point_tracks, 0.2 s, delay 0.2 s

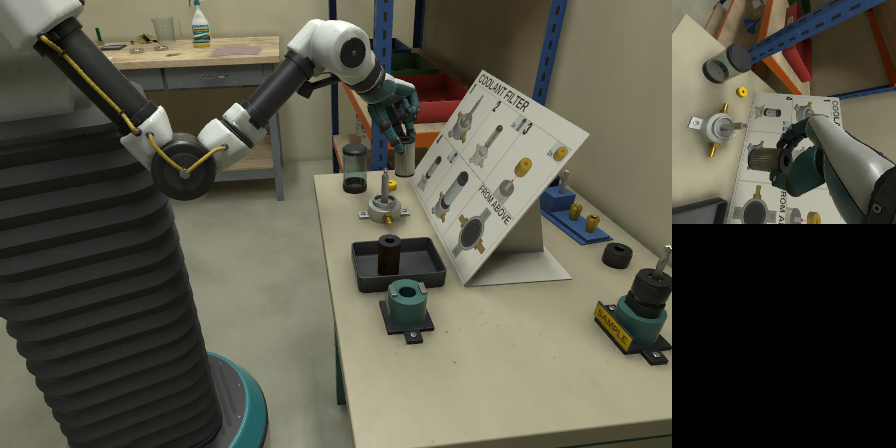R 126 -153 836, 46 84 28, 38 -47 79, 32, tips 15 22 124, 24 69 126, 6 69 125, -10 42 56, -22 42 51. Base. Camera 491, -2 -86 -52
0: (374.2, 81.6, 0.803)
1: (398.4, 146.0, 0.816)
2: (405.7, 136.9, 0.857)
3: (0.015, 0.022, 0.124)
4: (0.024, 0.069, 0.126)
5: (0.006, 0.069, 0.125)
6: (-0.010, 0.042, 0.056)
7: (-0.022, 0.042, 0.051)
base: (0.000, 0.000, 0.000)

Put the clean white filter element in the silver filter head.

0: (355.5, 75.2, 0.842)
1: (382.6, 134.2, 0.867)
2: (385.6, 127.9, 0.898)
3: (0.016, 0.035, 0.122)
4: (0.023, 0.062, 0.124)
5: (0.006, 0.063, 0.124)
6: (-0.011, 0.043, 0.056)
